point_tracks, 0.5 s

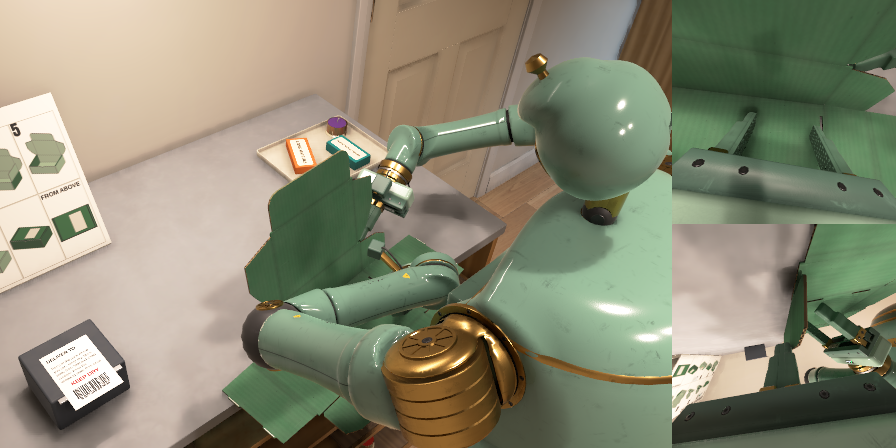R 45 20 1298, -49 84 -23, 85 40 -34, 0. L 49 132 1258, -52 20 83, 72 -42 55, 75. Base. Camera 954, 8 -74 -67
0: (388.1, 181.7, 1.326)
1: (353.9, 231.6, 1.302)
2: (362.9, 235.9, 1.295)
10: (400.3, 286.7, 1.159)
11: (379.1, 282.7, 1.284)
12: (343.0, 307.1, 1.232)
base: (0.000, 0.000, 0.000)

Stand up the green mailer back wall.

0: (397.7, 203.8, 1.289)
1: (371.2, 261.3, 1.274)
2: (381.3, 264.8, 1.269)
10: (398.9, 290.0, 1.165)
11: (379.6, 287.0, 1.292)
12: (343.2, 311.1, 1.240)
